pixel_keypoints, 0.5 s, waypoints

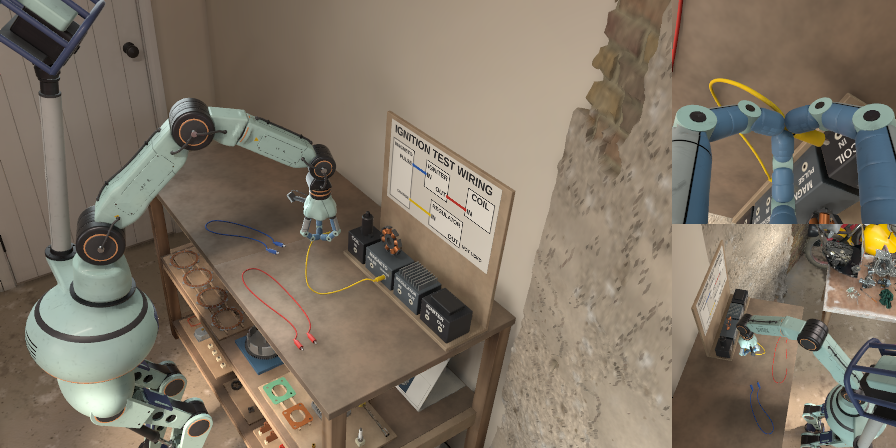R -45 41 1898, -1 81 58, 83 -32 46, 3, tips 0 -8 131, 10 4 132, -9 4 131. Base. Camera 1258, 1 -81 -59

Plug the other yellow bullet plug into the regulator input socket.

R483468500481521501486519499t500500500i496499498m504499498 B499480500
